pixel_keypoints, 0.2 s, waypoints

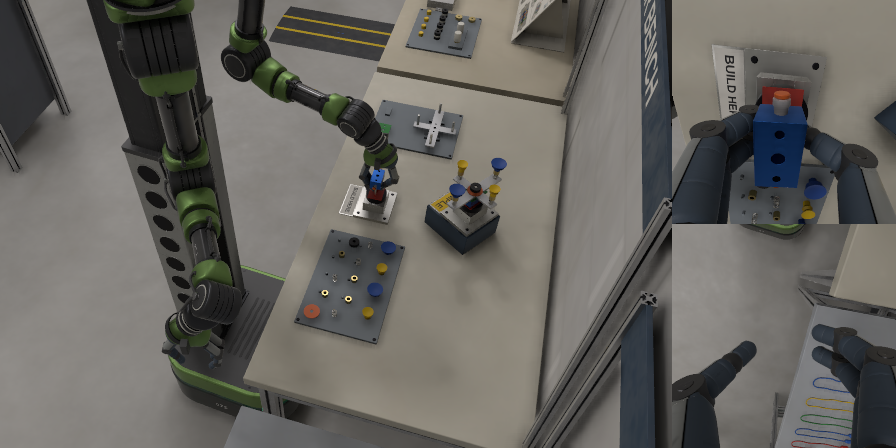R -299 290 1390, -1 64 76, 100 2 0, 52, tips 0 -35 146, 12 34 146, -12 34 147. L 116 -105 1783, -1 64 77, 96 22 -18, 0, tips 0 8 141, 12 -9 142, -12 -8 142. Base. Camera 1374, 1 -65 -76

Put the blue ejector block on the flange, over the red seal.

R351656500343698500379699500t500500500i500500501m500500500 L542396502545444501535441502t500505502i500498501m500497501 B500500500
